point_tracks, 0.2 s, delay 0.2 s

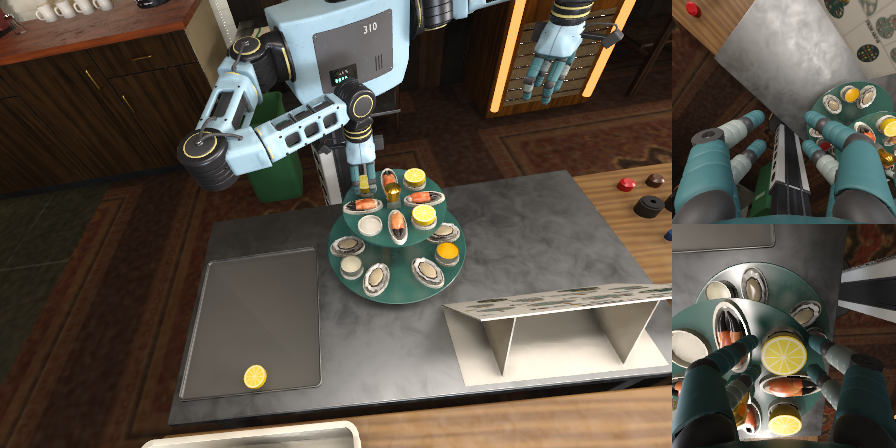R 70 -112 833, 15 62 77, -2 -77 63, 52, tips 19 -34 131, 19 34 131, -19 34 131, -19 -34 131. L 435 -284 697, 14 62 77, -65 65 -40, 41, tips 18 29 131, 19 -28 132, -19 -28 131, -19 29 131. Base. Camera 824, -15 -63 -77
0: (358.2, 139.5, 0.741)
1: (363.9, 188.6, 0.810)
2: (361.9, 169.0, 0.856)
3: (0.019, -0.034, 0.131)
4: (0.019, 0.034, 0.131)
5: (-0.019, 0.034, 0.131)
6: (-0.019, -0.034, 0.131)
10: (563.4, 26.5, 0.605)
11: (535.7, 95.1, 0.685)
12: (547.0, 81.2, 0.710)
13: (0.018, 0.029, 0.131)
14: (0.019, -0.028, 0.132)
15: (-0.019, -0.028, 0.131)
16: (-0.019, 0.029, 0.131)
base: (0.000, 0.000, 0.000)

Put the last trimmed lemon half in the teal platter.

0: (345.6, 132.8, 0.691)
1: (352.8, 186.0, 0.759)
2: (351.2, 165.0, 0.806)
3: (0.019, -0.035, 0.131)
4: (0.019, 0.035, 0.131)
6: (-0.019, -0.035, 0.131)
10: (563.5, 26.4, 0.606)
11: (535.8, 95.1, 0.685)
12: (547.2, 81.1, 0.710)
16: (-0.019, 0.028, 0.131)
